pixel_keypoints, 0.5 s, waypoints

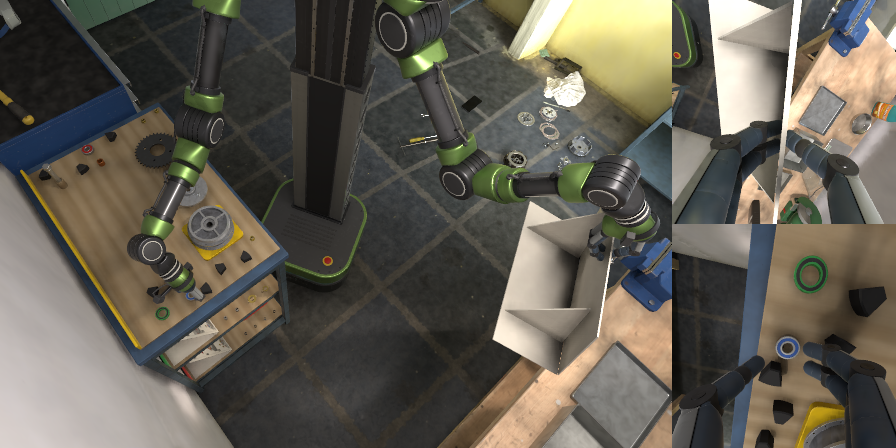R -429 198 1282, -7 45 89, -84 -50 19, 41, tips 0 -30 145, 12 29 146, -12 28 147. L 584 62 948, 14 52 84, 90 28 -32, 0, tips 0 6 145, 12 -8 146, -12 -8 146. Base. Camera 2176, 7 -44 -89

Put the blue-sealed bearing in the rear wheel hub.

R344581516363611514345592515t500499500i500500500m500499500 L791498499t500479488i500521488m500523487 B500500500
